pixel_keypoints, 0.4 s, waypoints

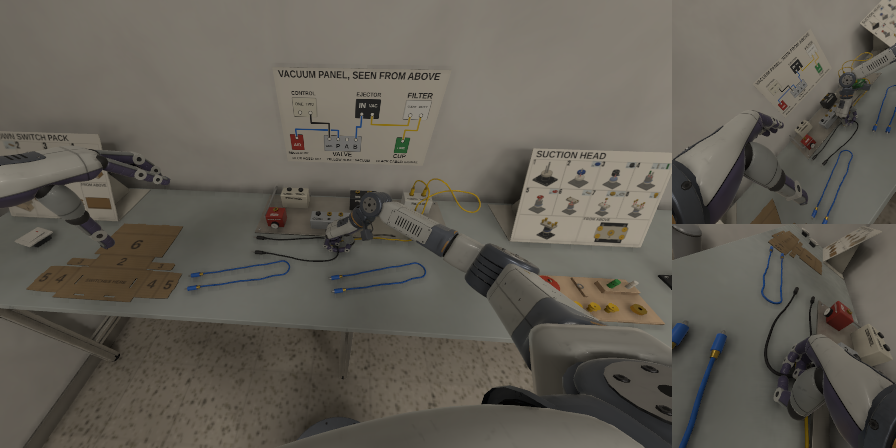R 5 91 777, -1 75 66, -99 -10 11, 0, tips 18 37 106, 20 52 107, 6 44 70, -10 40 62, -21 39 56. L -309 -25 357, 16 43 89, -42 84 -34, 96, tips 15 12 123, 21 -106 124, 4 -106 125, -13 -107 122, -28 -104 102. Base. Head -13 46. Camera 616, 0 -70 -72

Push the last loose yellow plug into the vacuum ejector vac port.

R501499501t500509495i501491495m500500495r500500496l500500497 L196392501 E500500
